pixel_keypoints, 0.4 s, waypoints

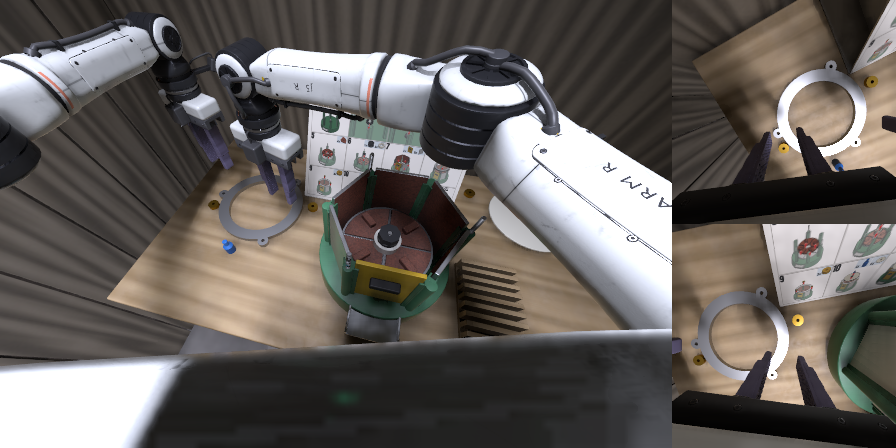R -128 -73 532, 0 56 83, 85 44 -30, 46. L -307 -171 594, 0 57 82, 85 44 -30, 45. Base. Head -3 56. Camera 523, 0 -56 -83

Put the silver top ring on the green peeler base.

R441434643441473616461490621 L377383631404441613388429609 E501500
